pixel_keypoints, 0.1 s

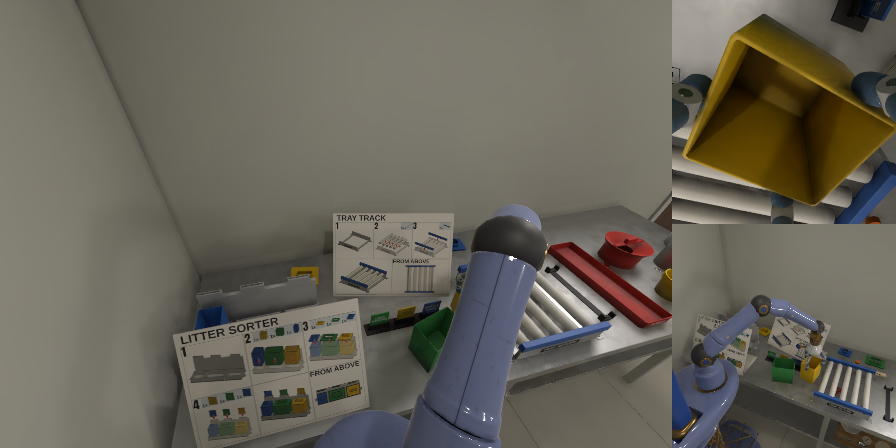R 433 217 838, 0 79 61, -3 -61 79, 98, tips 0 -57 147, 50 26 147, -50 27 147. Base. Camera 828, 0 -79 -61

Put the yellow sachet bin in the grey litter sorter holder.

R657562495650626503636584489t500511500i479491498m521490499 B500500500
